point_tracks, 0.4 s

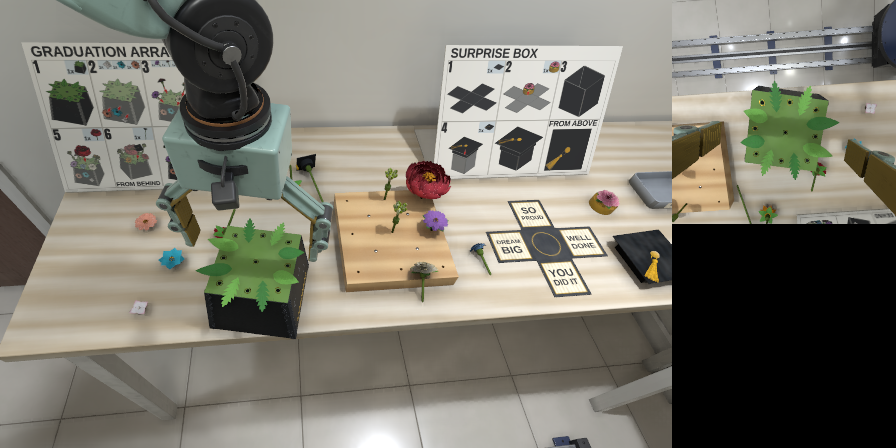R -128 34 592, -6 60 80, -99 -12 1, 176. Base. Camera 671, 6 -60 -80
0: (242.8, 193.9, 0.497)
1: (315.1, 252.7, 0.591)
2: (190.7, 237.2, 0.594)
base: (0.000, 0.000, 0.000)

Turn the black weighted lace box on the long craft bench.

0: (247.0, 215.2, 0.540)
1: (313.9, 266.8, 0.634)
2: (197.9, 252.3, 0.637)
